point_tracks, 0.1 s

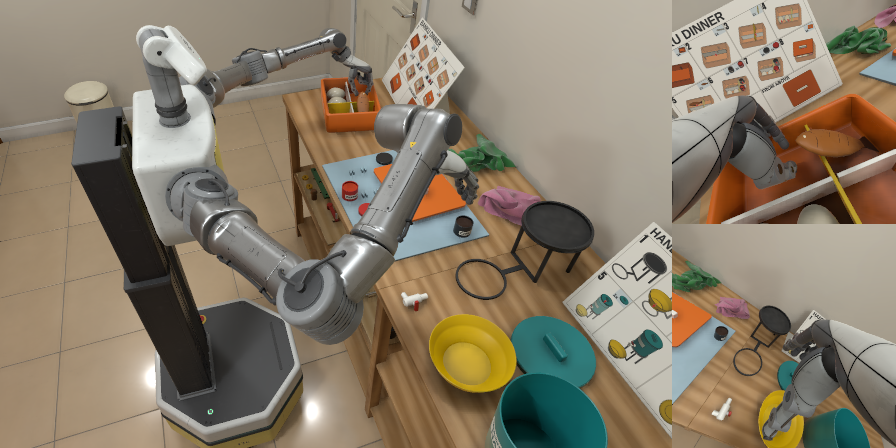R 210 -56 996, -1 70 72, 96 -20 20, 104, tips 9 -10 133, 25 112 135, 7 113 135, -11 113 131. L 101 -516 1869, 5 83 56, -99 12 -8, 10, tips 16 -31 133, 17 -68 134, 7 -47 71, -11 -46 63. Base. Camera 1919, 0 -69 -72
0: (445.6, 149.9, 0.910)
1: (408.2, 201.8, 0.983)
2: (462.5, 190.7, 1.008)
3: (0.009, -0.010, 0.133)
4: (0.025, 0.112, 0.135)
5: (0.007, 0.113, 0.135)
6: (-0.011, 0.113, 0.131)
10: (360.0, 60.1, 1.802)
11: (356.9, 91.7, 1.867)
12: (364.5, 91.0, 1.870)
13: (0.016, -0.031, 0.133)
14: (0.017, -0.068, 0.134)
15: (0.007, -0.047, 0.071)
16: (-0.011, -0.046, 0.063)
base: (0.000, 0.000, 0.000)

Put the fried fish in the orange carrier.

0: (445.6, 150.0, 0.910)
1: (408.2, 201.8, 0.984)
2: (462.6, 190.7, 1.008)
10: (360.0, 60.5, 1.801)
11: (356.7, 92.1, 1.866)
12: (364.7, 91.3, 1.869)
13: (0.016, -0.029, 0.134)
14: (0.016, -0.071, 0.135)
15: (0.007, -0.047, 0.081)
16: (-0.011, -0.044, 0.071)
